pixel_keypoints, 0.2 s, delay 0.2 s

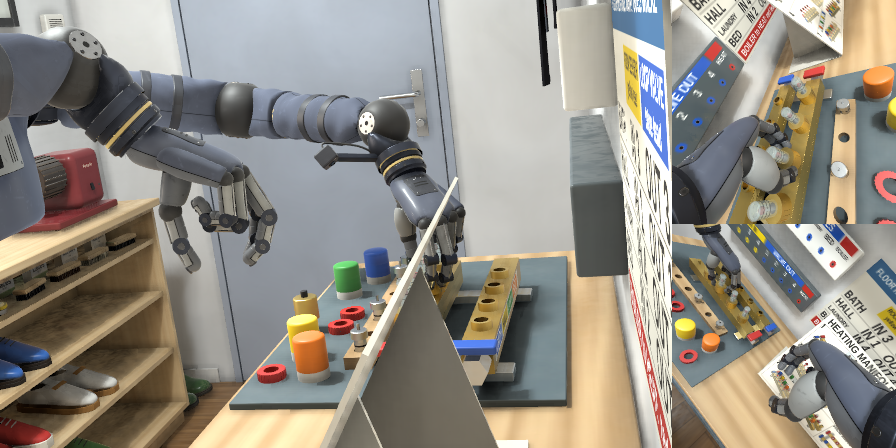R -111 29 816, 14 97 22, 99 -15 5, 40, tips 15 19 124, 24 74 125, 7 74 125, -10 40 66, -22 39 59. L 121 69 1118, 13 97 22, -41 -15 90, 25, tips 16 -27 124, 24 -67 124, 6 -68 125, -10 -43 56, -22 -42 51. Base. Camera 399, -14 -97 -21

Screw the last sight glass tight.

R365361500355551500417537500t500500500i500500500m500500500r500500500l500500500 L581445500592571495590581505t498488497i499504499m500505498r499499500l500500500 B500500500
